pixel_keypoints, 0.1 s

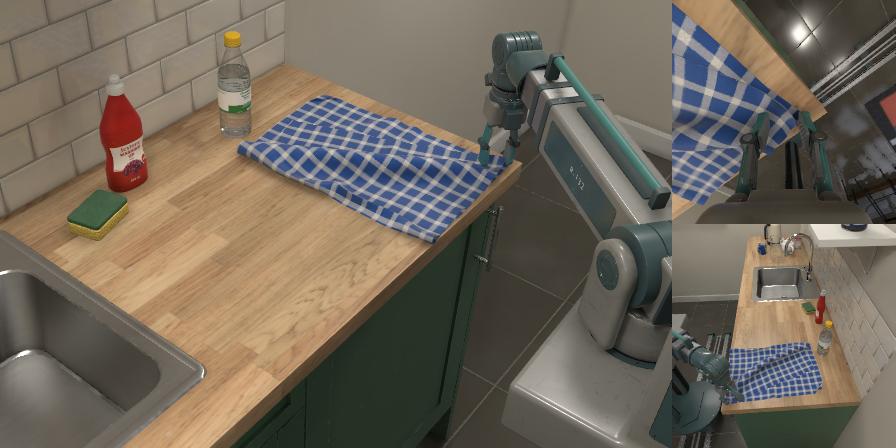R 313 -132 1666, -4 77 63, 98 -9 18, 38. Base. Camera 1124, 4 -78 -63

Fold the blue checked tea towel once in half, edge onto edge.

R669314497645396497673392497 B500500500
